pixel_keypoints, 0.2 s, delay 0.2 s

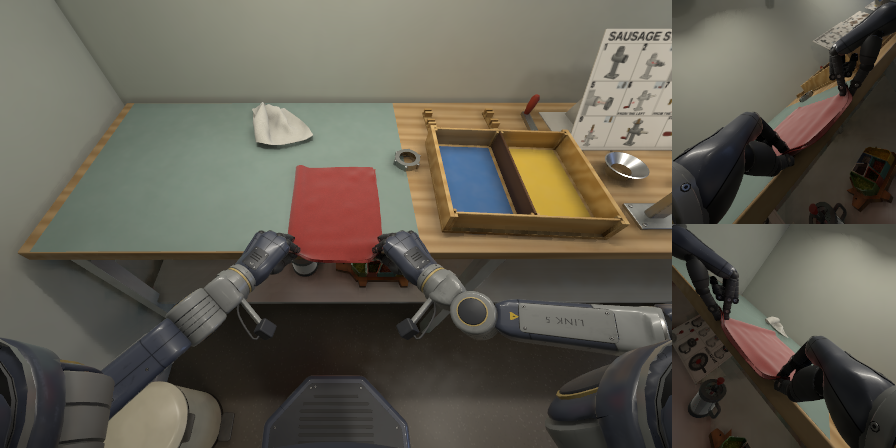R 93 63 632, -33 5 94, -44 -89 -11, 0, tips 14 39 125, 17 52 126, 6 44 69, -10 40 61, -21 40 55. L -92 62 632, 33 4 94, -44 89 11, 0, tips 15 -39 126, 17 -52 126, 6 -43 68, -10 -40 60, -21 -39 55. Base. Head 0 55. Camera 1429, 0 -57 -82

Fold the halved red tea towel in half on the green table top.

R571544499542545499539534499t505535482i507467481m500500495r500501496l500501497 L428543497455546498461530497t505463482i507534481m500500496r500498496l500499497 B500500500
